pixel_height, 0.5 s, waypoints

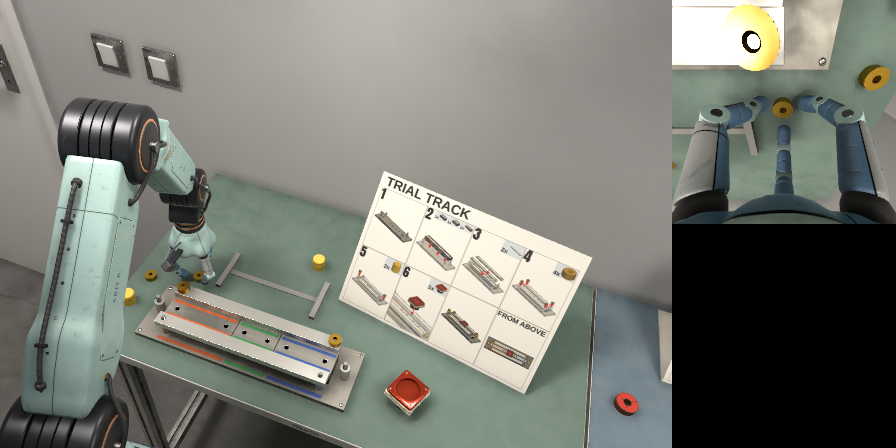R -244 987 802, 0 100 0, -64 0 77, 39, tips 0 -27 147, 24 14 147, -24 14 147. Base. Camera 1011, 4 71 70, 100 -6 0

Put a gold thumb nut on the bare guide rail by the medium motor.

R198272016500500500499t500500500i500500500m500500500 B500500500
